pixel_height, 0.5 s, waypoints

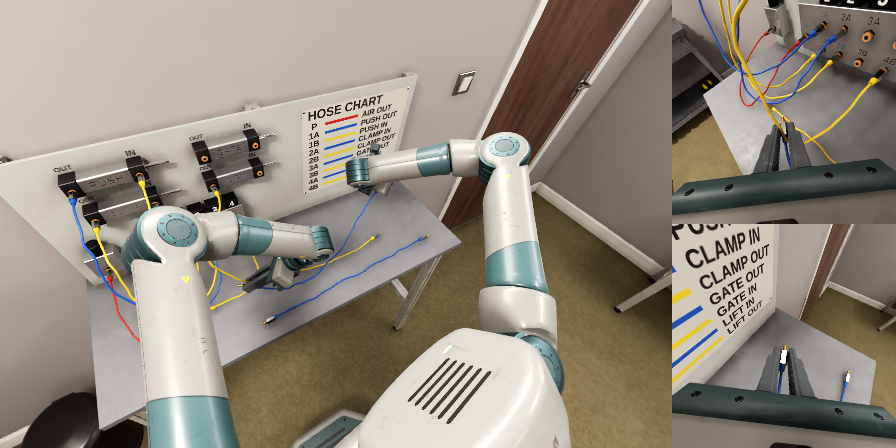R 198 714 798, 39 71 59, 83 0 -55, 14. L -191 774 435, -71 70 -6, 6 14 99, 14. Base. Camera 868, 5 75 65, 100 -6 0

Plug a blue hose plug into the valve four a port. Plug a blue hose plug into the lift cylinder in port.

R369179207500455500486 L252268122489543503486 B500500500
